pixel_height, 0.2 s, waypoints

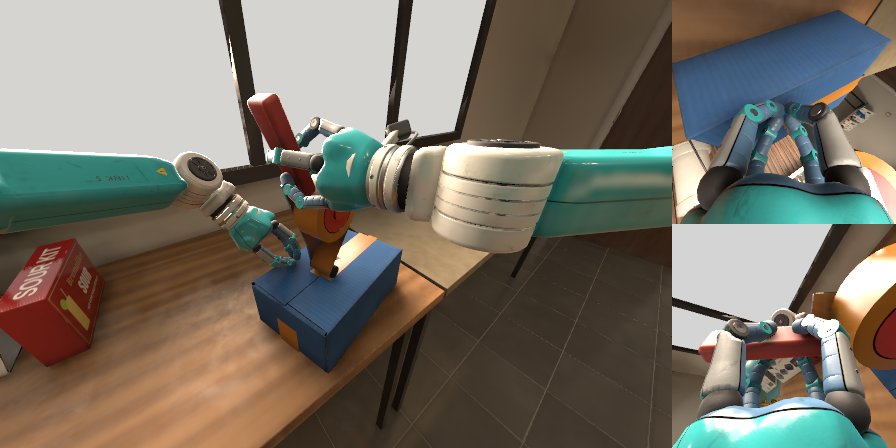R -57 75 286, -79 5 61, -20 92 -35, 25, tips 0 -19 122, 21 0 122, 0 19 122, -21 0 122. L -89 281 353, 64 77 8, -2 -9 100, 6, tips 0 10 123, 8 0 123, 0 -10 123, -9 0 123. Base. Head -16 30. Camera 401, 0 50 87, 100 0 0

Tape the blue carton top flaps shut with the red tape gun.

R264178316506499494485t501526484i460501466m504461469r537500470 L291257118500500500499t500500500i505500502m500500500r500500500 B500500500
